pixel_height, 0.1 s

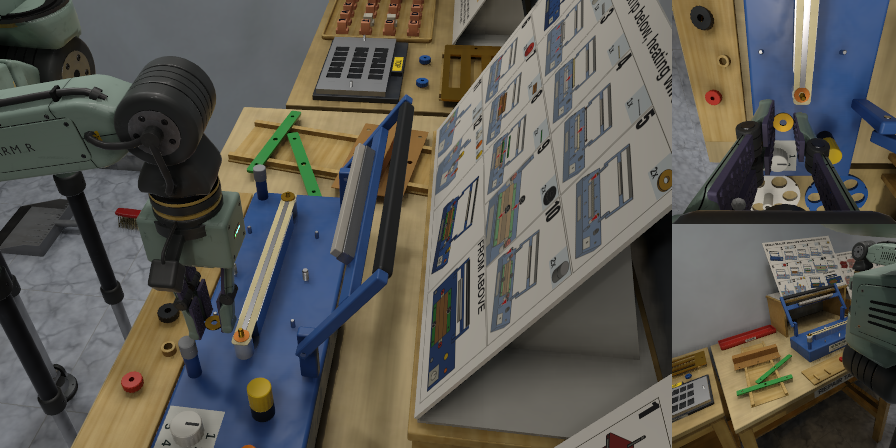R -148 522 481, 0 100 0, 99 0 -15, 17. Base. Camera 660, -2 64 77, 100 4 0

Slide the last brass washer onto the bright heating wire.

R221310137500500500496 B500500500
